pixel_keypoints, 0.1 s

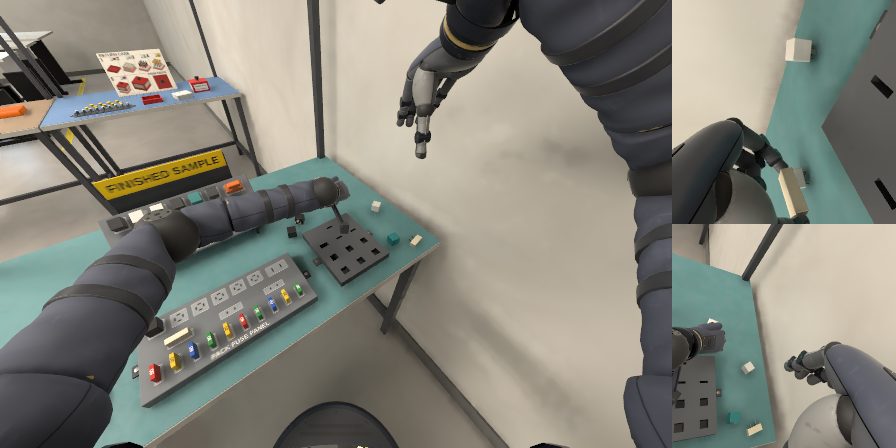R 124 -148 365, 0 71 71, 0 -71 71, 96, tips 15 -12 123, 21 106 124, 4 106 125, -13 107 122, -28 104 102. L -23 -73 752, -41 18 89, -77 45 -45, 27, tips 15 -17 124, 15 -74 126, 6 -45 64, -10 -43 58, -21 -41 52. Base. Head 0 45. Camera 552, 0 -71 -71

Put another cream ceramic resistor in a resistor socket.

R597221498584388499567343499t500500500 L500445448483472460491465451t500492499i501509498m500500500r500500500l500500500 B500500500
